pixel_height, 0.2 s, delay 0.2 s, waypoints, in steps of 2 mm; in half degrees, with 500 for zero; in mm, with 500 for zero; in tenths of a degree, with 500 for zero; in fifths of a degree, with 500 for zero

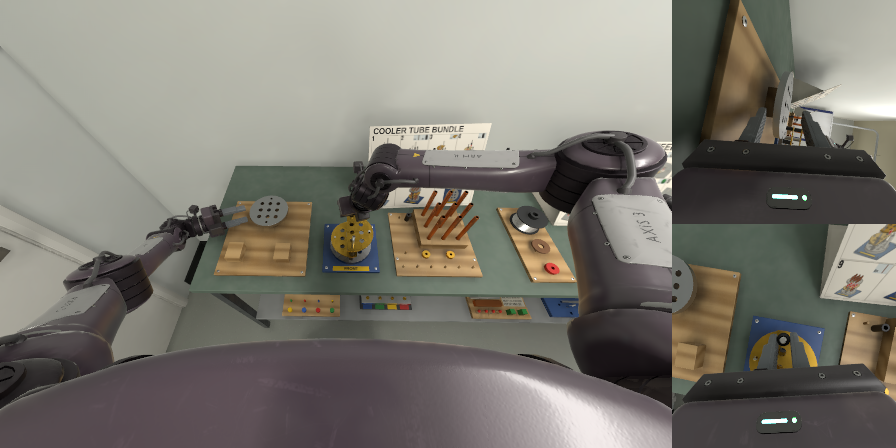R 54 561 422, -11 90 42, 97 0 25, 17. L -333 650 474, 86 20 48, 18 -98 10, 51. Base. Head 0 56. Camera 1562, 0 83 55, 100 0 0

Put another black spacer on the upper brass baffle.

R352213492500500500512 L242213456500500501500 B500500500
